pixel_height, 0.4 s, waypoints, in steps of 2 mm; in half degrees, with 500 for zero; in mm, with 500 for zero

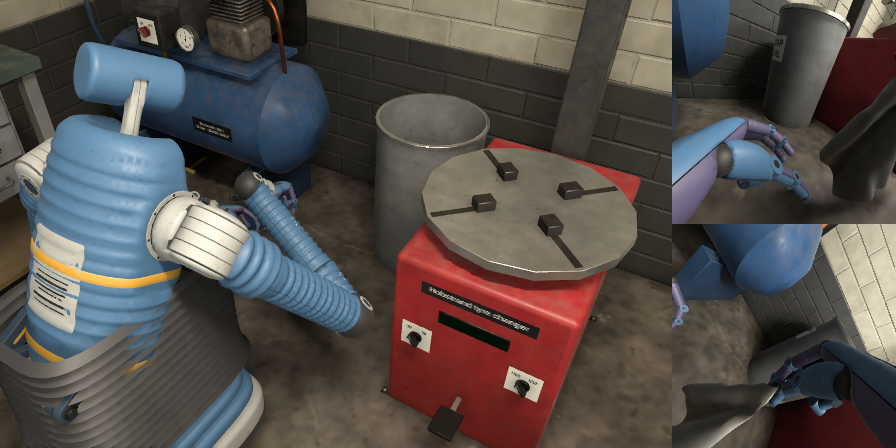R -167 1153 1509, 32 94 7, 41 -20 89, 0, tips 11 38 143, 26 41 142, 7 48 145, -9 36 57. L -330 1340 1634, 58 54 -62, -73 1 -68, 47, tips 15 -10 144, 23 -72 142, 6 -72 142, -9 -31 70. Camera 1584, -1 62 78, 100 1 0

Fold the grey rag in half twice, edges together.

R288212216500500500501t507542489i490483489m497476485r500499500 L248238113494495494501t500501500i500499500r500500500
